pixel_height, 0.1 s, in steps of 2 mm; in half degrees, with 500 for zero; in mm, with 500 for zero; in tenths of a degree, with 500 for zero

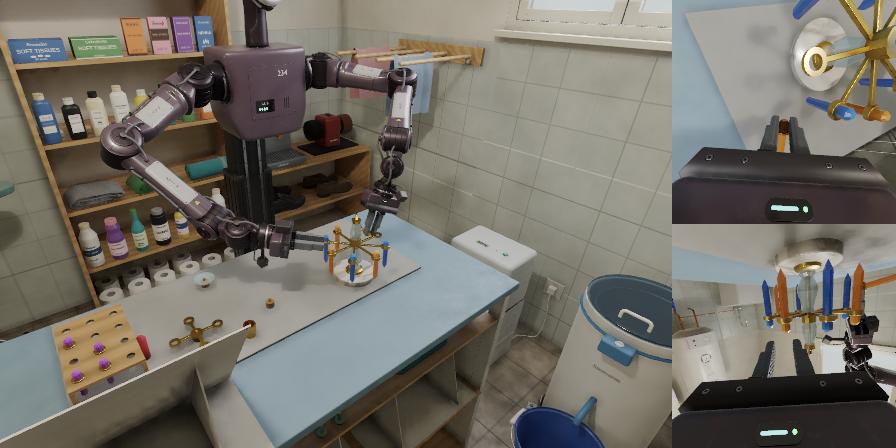R -37 554 882, 99 12 -1, 1 0 100, 25. L 110 626 1063, -29 93 -23, -89 -35 -29, 14. Base. Camera 1521, 1 49 87, 100 -1 0

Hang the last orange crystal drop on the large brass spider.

R305242489501500520523 L371224462475508500493 B500500500
